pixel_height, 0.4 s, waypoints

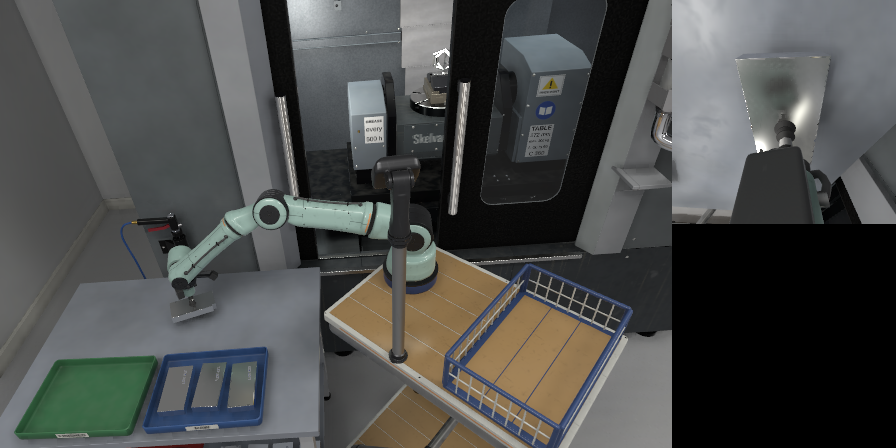R -584 1150 1127, -7 100 0, -55 -4 83, 0. Camera 1208, -4 60 80, 100 7 0

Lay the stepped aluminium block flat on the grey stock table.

R232287082500500500500
